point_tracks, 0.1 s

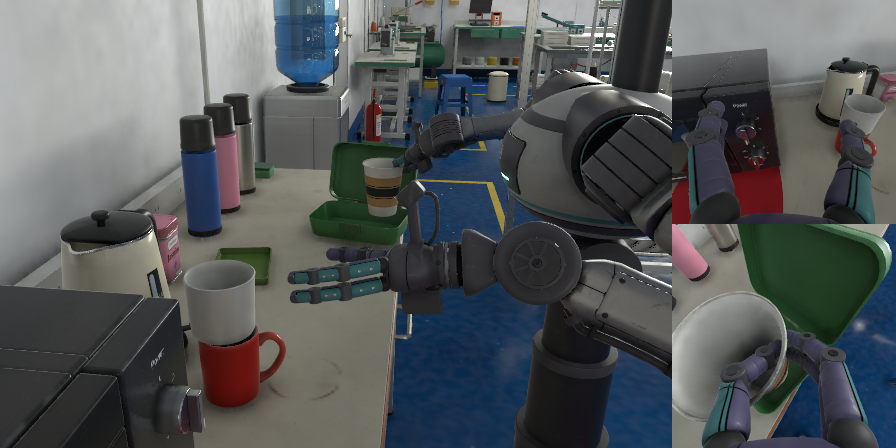R 140 -122 1317, -43 32 84, 88 -7 48, 0, tips 0 -5 95, 8 5 96, -8 5 96. L -13 38 506, -96 5 29, 27 -21 94, 83, tips 0 50 96, 8 -49 97, -8 -49 97. Camera 515, 0 -93 -36
0: (430.2, 143.4, 1.216)
1: (395.4, 167.1, 1.312)
2: (402.9, 166.8, 1.322)
3: (0.000, -0.005, 0.095)
4: (0.008, 0.005, 0.096)
5: (-0.008, 0.005, 0.096)
10: (465.4, 263.9, 0.472)
11: (336.2, 252.6, 0.554)
12: (299.6, 287.1, 0.457)
13: (0.000, 0.050, 0.096)
14: (0.008, -0.049, 0.097)
15: (-0.008, -0.049, 0.097)

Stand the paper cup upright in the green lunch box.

0: (429.9, 149.8, 1.217)
1: (394.8, 172.4, 1.313)
2: (402.4, 172.1, 1.323)
3: (0.000, 0.005, 0.090)
4: (0.008, -0.003, 0.093)
5: (-0.008, -0.003, 0.093)
10: (465.3, 264.0, 0.472)
11: (336.0, 252.6, 0.554)
12: (299.5, 287.2, 0.457)
